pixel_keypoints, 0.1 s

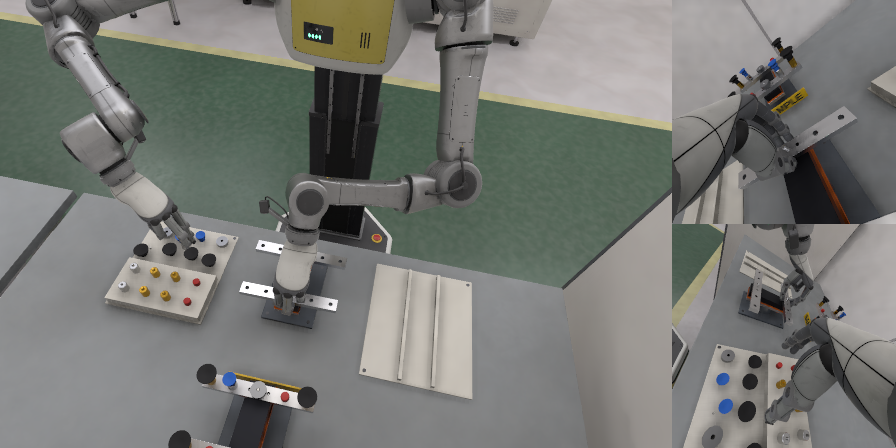R -366 10 865, -5 59 80, 82 49 -31, 97, tips 9 -5 134, 26 108 136, 6 109 135, -11 43 72. L -101 154 842, -6 60 80, 18 -78 60, 22, tips 15 -30 134, 26 -68 136, 7 -68 136, -11 -46 60. Base. Camera 860, 5 -60 -80

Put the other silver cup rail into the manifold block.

R333450527335484523361521525t502510500i500490500m500490500r500500500 L454554477459584482452614477t500500500i500500499m500499500r500501500 B500500500
